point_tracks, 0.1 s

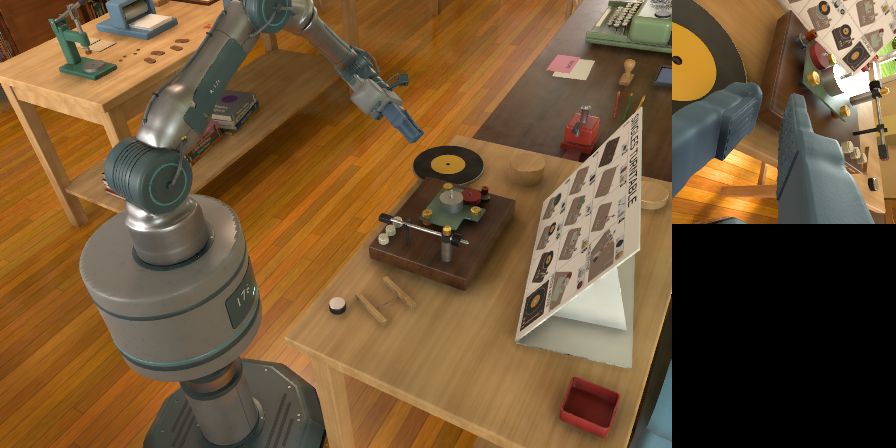R 186 -212 1432, 57 76 -32, -52 3 -86, 18. Base. Camera 876, -10 -77 -63
0: (382.8, 100.4, 1.470)
1: (415.5, 135.7, 1.448)
2: (409.1, 134.2, 1.416)
base: (0.000, 0.000, 0.000)

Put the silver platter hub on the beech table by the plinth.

0: (394.1, 94.9, 1.421)
1: (422.2, 136.8, 1.412)
2: (411.5, 139.2, 1.388)
